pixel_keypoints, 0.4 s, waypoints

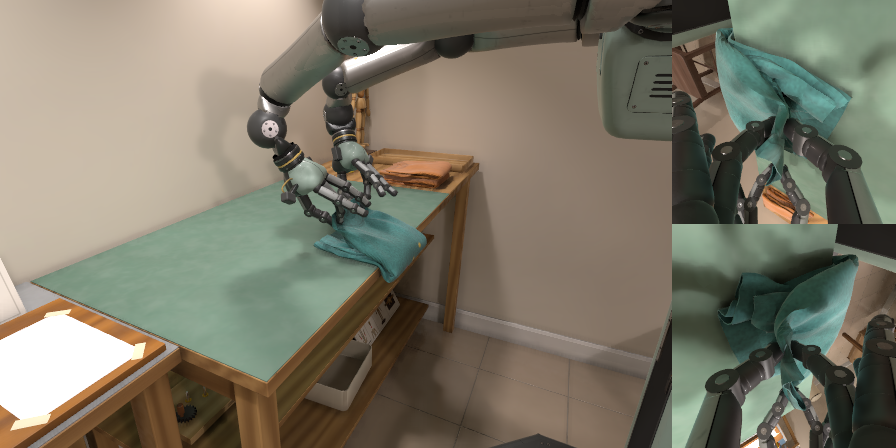R 56 -53 986, 21 96 -17, 77 -27 -57, 0, tips 0 -9 146, 23 84 143, 0 9 149, -23 78 145. L -6 -12 885, 55 74 39, -78 27 57, 0, tips 0 8 146, 23 -88 141, 0 -10 149, -23 -77 145. Base. Camera 1207, -1 -93 -36

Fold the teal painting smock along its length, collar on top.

R505407514516475509519473513t500518491i500504497m500471485r500500500 L458437518490501510495498514t500484492i500500500m500528485r500501500 B500500500
